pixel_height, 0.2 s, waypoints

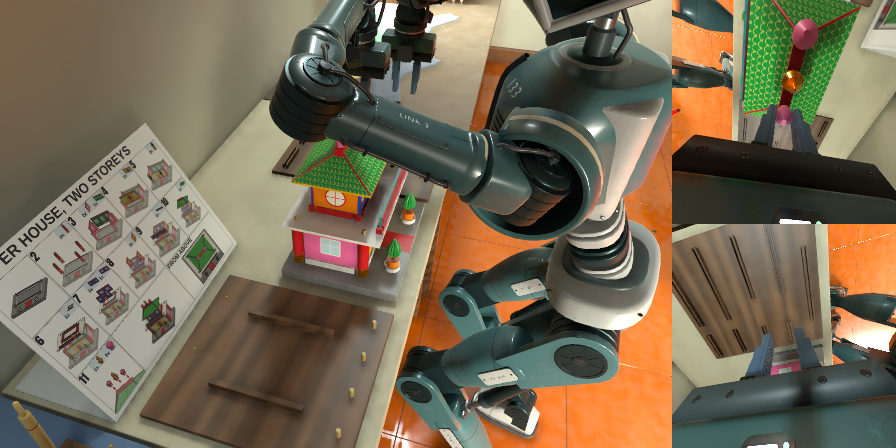R 155 548 1110, 0 100 0, 95 0 -31, 30. L 34 474 874, 0 100 0, -95 0 31, 22. Base. Camera 749, 0 65 76, 100 0 0

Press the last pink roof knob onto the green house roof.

R404085201501499500500 L354109271500500501478 B500500500
